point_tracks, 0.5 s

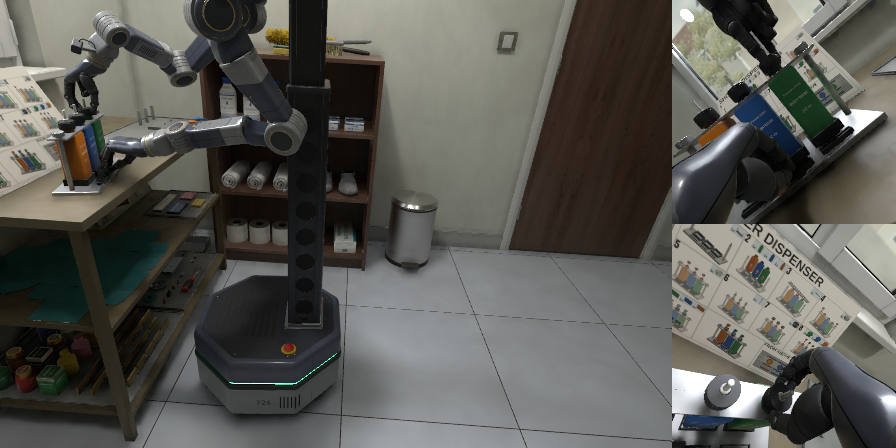R -704 -325 1155, -5 90 44, -98 -13 14, 28, tips 14 26 124, 24 69 125, 6 67 124, -10 41 57, -21 40 52. L -632 -157 1160, -62 70 35, 78 55 28, 0, tips 14 -48 122, 21 -55 126, 3 -51 126, -13 -47 122, -28 -49 109. Base. Camera 1199, 5 -89 -45
0: (75.2, 62.0, 1.103)
1: (92.5, 108.3, 1.152)
2: (77.4, 106.9, 1.159)
3: (0.014, 0.026, 0.124)
4: (0.024, 0.069, 0.125)
5: (0.006, 0.067, 0.124)
6: (-0.010, 0.041, 0.057)
7: (-0.021, 0.040, 0.052)
10: (130.4, 134.3, 1.117)
11: (114.8, 169.4, 1.162)
12: (108.2, 165.2, 1.157)
13: (0.014, -0.048, 0.122)
14: (0.021, -0.055, 0.126)
15: (0.003, -0.051, 0.126)
16: (-0.013, -0.047, 0.122)
17: (-0.028, -0.049, 0.109)
base: (0.000, 0.000, 0.000)

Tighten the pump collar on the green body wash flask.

0: (74.2, 62.6, 1.102)
1: (87.9, 108.9, 1.149)
2: (80.0, 107.3, 1.161)
3: (0.019, 0.044, 0.119)
4: (0.023, 0.061, 0.123)
5: (0.006, 0.063, 0.123)
6: (-0.011, 0.042, 0.056)
7: (-0.021, 0.041, 0.051)
10: (129.3, 136.2, 1.117)
11: (113.9, 171.3, 1.162)
12: (107.2, 167.2, 1.157)
13: (0.015, -0.049, 0.122)
14: (0.021, -0.050, 0.124)
15: (0.004, -0.048, 0.124)
17: (-0.027, -0.049, 0.109)
